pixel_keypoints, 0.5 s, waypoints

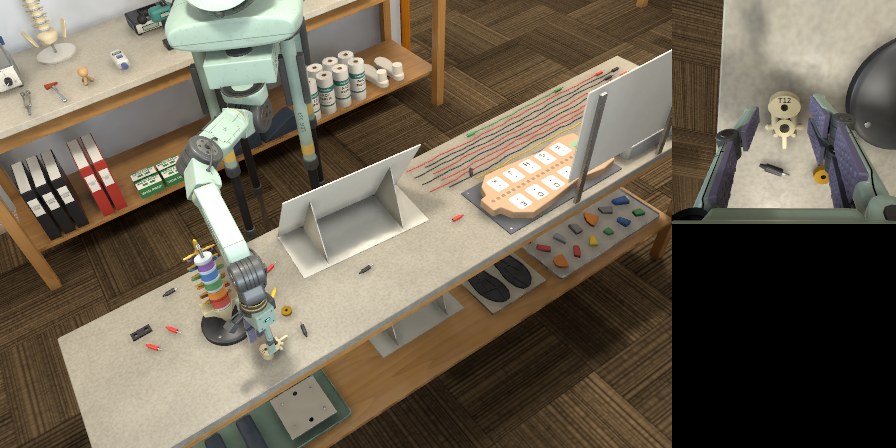R -181 290 1455, 6 73 68, -69 -46 56, 51. Base. Camera 2039, -11 -69 -71

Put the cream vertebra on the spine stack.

R421640517438695517420672516 B500500500
